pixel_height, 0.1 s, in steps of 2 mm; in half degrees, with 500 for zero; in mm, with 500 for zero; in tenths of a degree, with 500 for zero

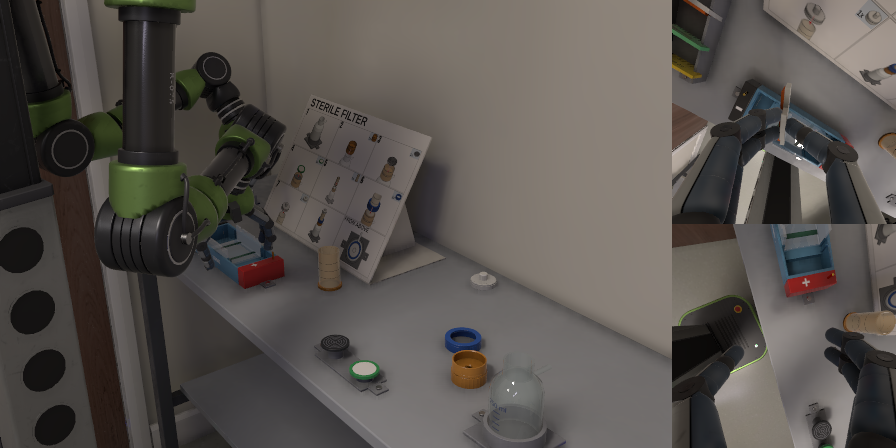R -192 610 1316, 4 95 32, 89 -18 42, 90, tips 0 -54 145, 12 53 147, -12 53 147. L -214 597 1602, -5 100 3, 87 6 -48, 1, tips 0 9 145, 12 -10 147, -12 -9 147. Base. Camera 1532, -1 39 92, 100 3 0

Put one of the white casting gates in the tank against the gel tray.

R236249461500500500501t500499500i500500500m500500500 L241197466499538500499t500488494i500510496m500510496 B500500500
